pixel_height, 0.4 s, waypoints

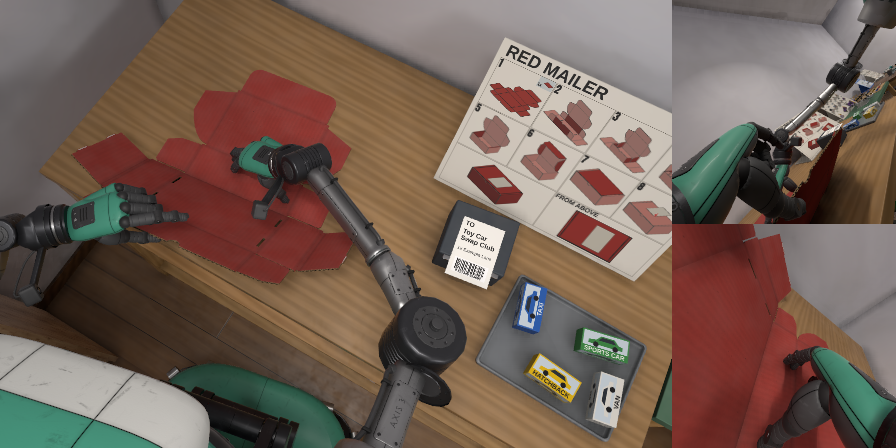R -133 945 431, -2 100 3, -81 -4 58, 96, tips 15 -12 123, 23 106 124, 6 106 126, -10 40 66, -22 39 60. L -255 787 279, 74 66 14, -65 75 -13, 51, tips 15 -2 125, 15 -92 125, 6 -44 74, -10 -40 66, -21 -39 59. Base. Camera 960, 1 94 34, 100 -2 0

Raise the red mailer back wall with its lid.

R261185000497500498500t501502501i500500501m498507499r500500500l500500500 L172200202499499505499t499498500i500501500m500500500r500500500l500500500 B500500500
